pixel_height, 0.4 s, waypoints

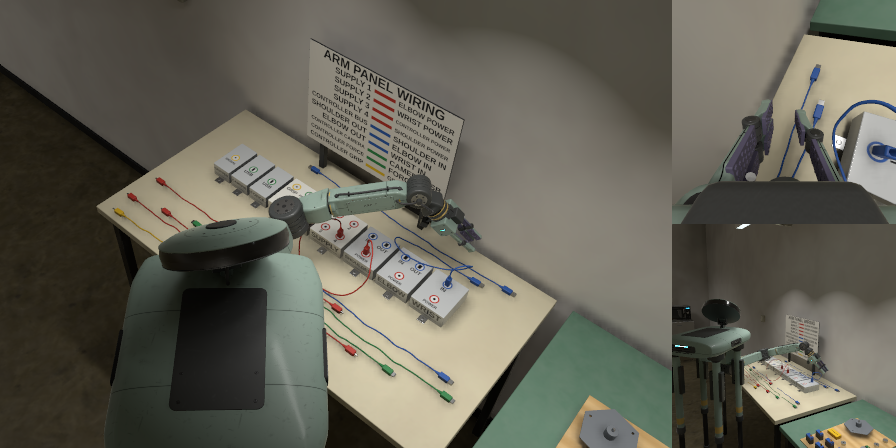R 467 1477 1276, 70 71 -8, -28 17 -94, 28. Base. Camera 1586, 4 74 67, 100 -6 0

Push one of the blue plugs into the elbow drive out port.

R473256103499533507500 B500500500
